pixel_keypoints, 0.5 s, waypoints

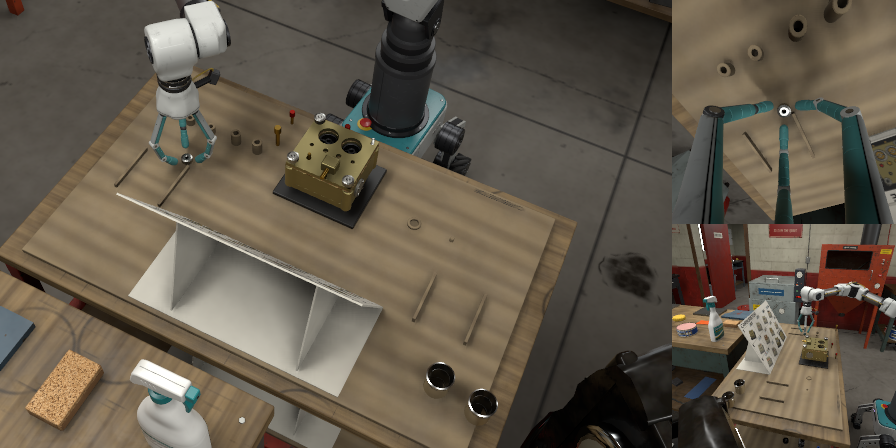R -302 -141 1537, -7 56 83, 16 82 -54, 39, tips 0 -25 199, 23 13 199, -23 13 199. Base. Camera 1250, 7 -56 -83

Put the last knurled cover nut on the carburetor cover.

R345340508350386505351413510t500506499i493496499m508495499 B500500500
